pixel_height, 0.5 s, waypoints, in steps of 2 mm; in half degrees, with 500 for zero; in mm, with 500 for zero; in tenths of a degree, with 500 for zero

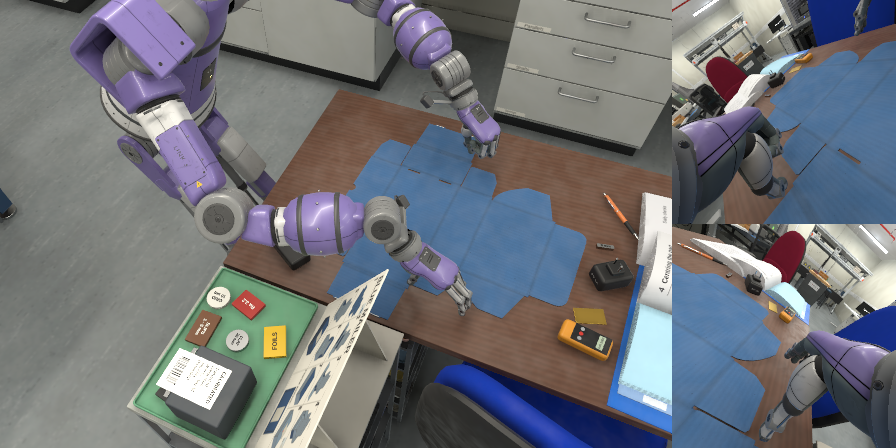R 164 990 562, 8 100 -5, 88 -10 -47, 96, tips 15 -12 123, 21 105 124, 4 107 126, -13 107 121. L 294 989 920, 6 100 -7, -68 10 72, 5, tips -1 -20 121, 20 -36 72, 6 -43 75, -10 -41 66. Base. Camera 1771, -3 80 60, 100 4 0

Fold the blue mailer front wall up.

R437302381499520499500t500500500i500500500m500500500r500500500 L482170376504503503499t500500500i500500500m500500500r500500500 B500500500
